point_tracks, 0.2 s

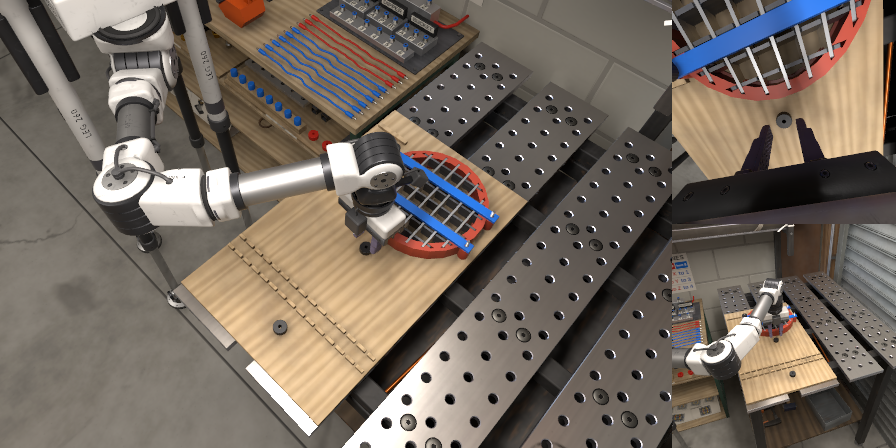R 56 26 921, -2 52 85, 66 65 -38, 34. Base. Camera 859, 1 -52 -85
0: (371.4, 200.3, 0.819)
1: (356.2, 227.8, 0.931)
2: (376.7, 247.6, 0.911)
base: (0.000, 0.000, 0.000)

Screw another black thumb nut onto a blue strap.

0: (371.1, 202.3, 0.825)
1: (356.1, 229.5, 0.938)
2: (376.4, 249.2, 0.917)
